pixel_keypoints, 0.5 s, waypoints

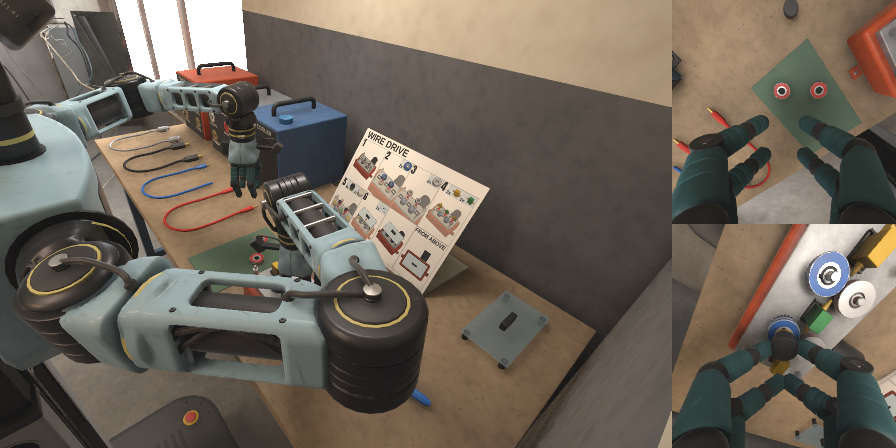R -57 137 679, 8 81 58, 26 -57 77, 18, tips 18 -16 130, 19 18 131, -19 5 126, -19 -5 126. L -223 -91 880, -6 81 59, 1 59 -81, 28, tips 19 22 131, 19 -22 131, -19 -21 131, -19 22 131. Base. Camera 1456, 6 -81 -58

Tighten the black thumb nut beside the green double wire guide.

R460532500463611502472602479t500525486i500461476m500476484r500524484 L407379500410453497414437504t500500500i500499500m500500499r500499500 B500500500
